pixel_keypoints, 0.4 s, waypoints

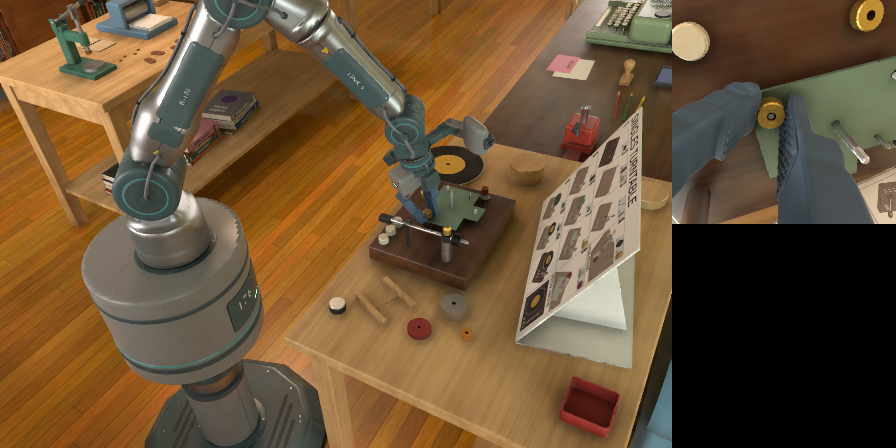R 204 -30 1275, 30 65 70, 81 -56 17, 19. Base. Camera 876, -10 -77 -63

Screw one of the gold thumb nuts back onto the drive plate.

R581414509587483503602479490 B500499500
